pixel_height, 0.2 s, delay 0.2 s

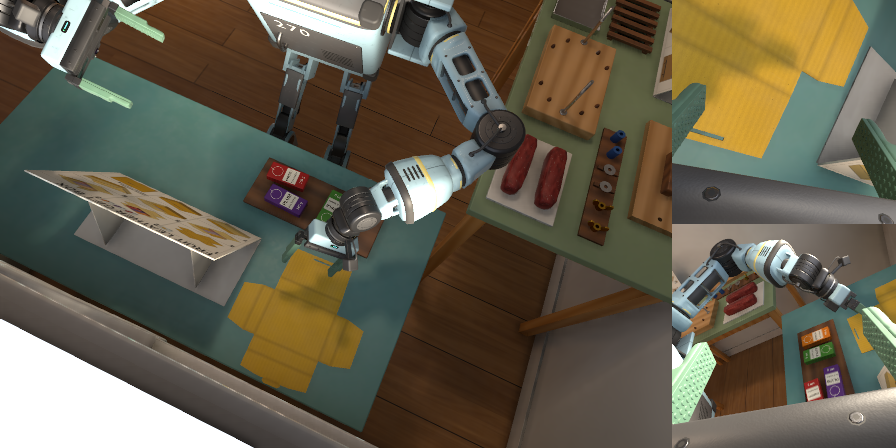R -263 579 490, 91 33 -27, -37 30 -88, 110. L 25 966 285, -45 83 -31, -89 -43 14, 110. Base. Camera 1069, 8 93 37, 100 -9 0

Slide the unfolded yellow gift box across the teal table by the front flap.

R139066490 L310273091479511478500
